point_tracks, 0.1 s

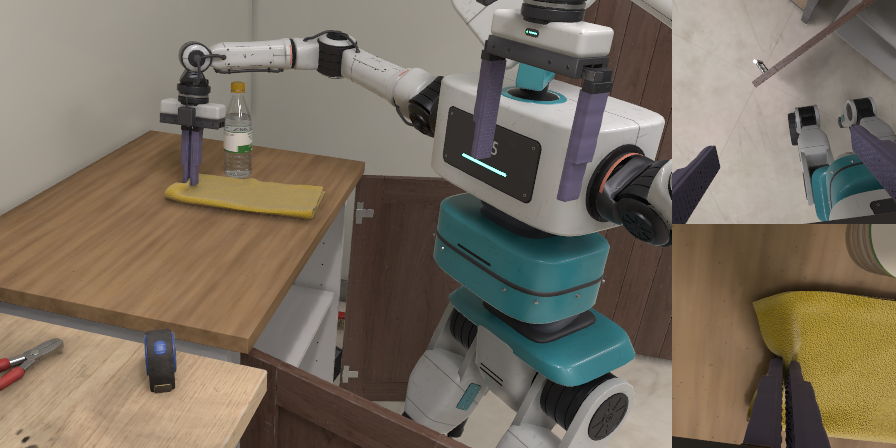R -315 -98 1483, -9 95 29, 98 14 -15, 5. L 214 -65 782, -6 90 43, -51 -40 76, 128. Camera 1492, 6 -90 -43
0: (191.7, 122.9, 1.449)
1: (184.5, 177.2, 1.485)
2: (195.2, 178.7, 1.481)
10: (541.9, 61.0, 0.731)
11: (478.7, 146.1, 0.839)
12: (571.9, 189.5, 0.726)

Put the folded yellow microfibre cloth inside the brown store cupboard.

0: (201.4, 107.7, 1.433)
1: (195.6, 163.8, 1.465)
2: (205.5, 164.9, 1.460)
10: (542.4, 60.8, 0.731)
11: (479.0, 146.0, 0.839)
12: (572.3, 189.3, 0.726)
